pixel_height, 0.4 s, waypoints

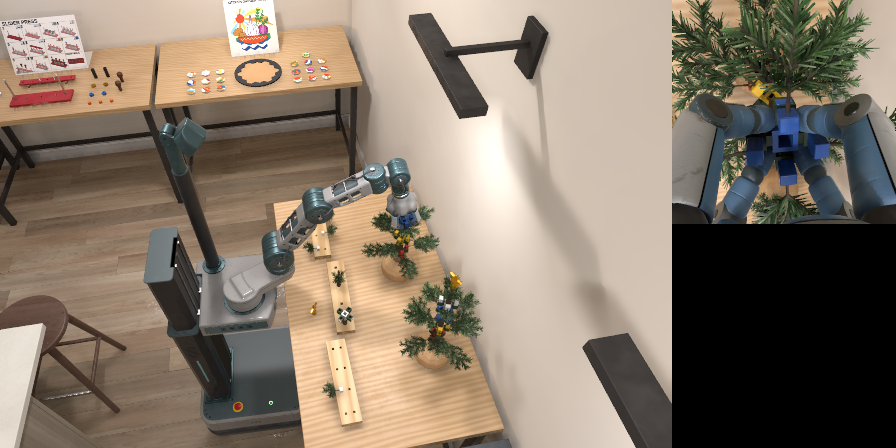R 236 1354 1123, 17 98 4, 81 -12 -57, 25, tips 0 -22 157, 22 0 157, 0 23 157, -22 0 156. Base. Camera 1665, -1 77 63, 100 1 0

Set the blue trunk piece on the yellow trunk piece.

R403221310501499501485t500508497i488497494m501490495r510497496 B500500500
